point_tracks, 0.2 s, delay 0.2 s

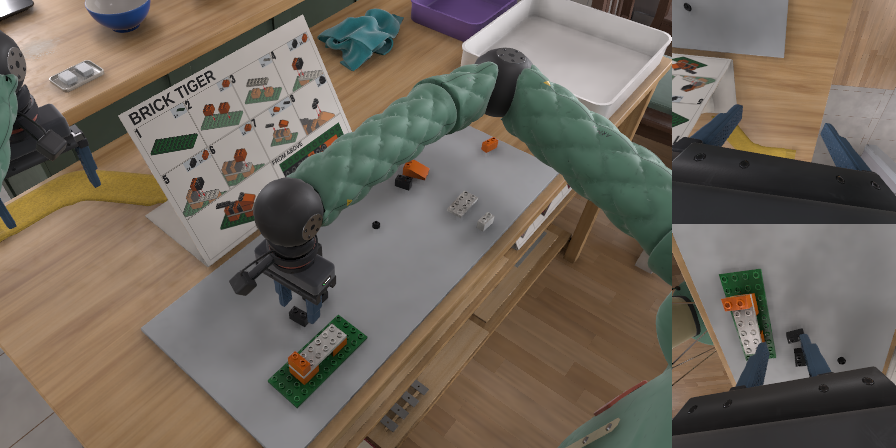R -56 125 896, 2 67 74, -81 -42 41, 44. L -392 -37 806, 2 68 74, -76 48 -42, 110. Camera 829, -2 -67 -74
0: (292.7, 255.1, 0.808)
1: (315.2, 315.1, 0.883)
2: (282.2, 294.9, 0.910)
10: (13.6, 126.6, 0.717)
11: (3.0, 218.8, 0.778)
12: (94.8, 174.8, 0.833)

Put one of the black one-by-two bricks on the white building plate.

0: (294.7, 253.9, 0.849)
1: (316.1, 310.9, 0.925)
2: (283.6, 292.6, 0.950)
10: (12.7, 127.2, 0.716)
11: (2.3, 219.5, 0.777)
12: (94.2, 175.3, 0.832)
